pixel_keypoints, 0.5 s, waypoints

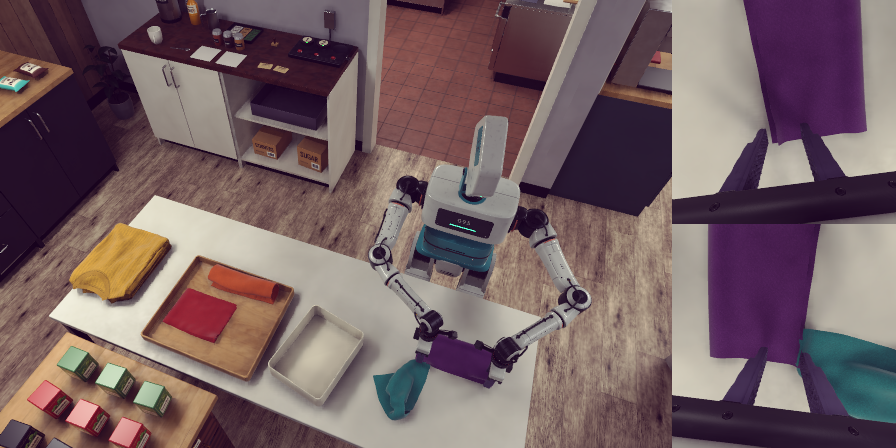R 327 495 1779, 1 63 77, -37 72 -59, 48. L 566 570 1724, 1 63 78, 37 -73 58, 48. Base. Camera 1721, -1 -64 -77

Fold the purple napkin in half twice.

R588669501586680500581703499 L659708501652716500649741498 B500500500
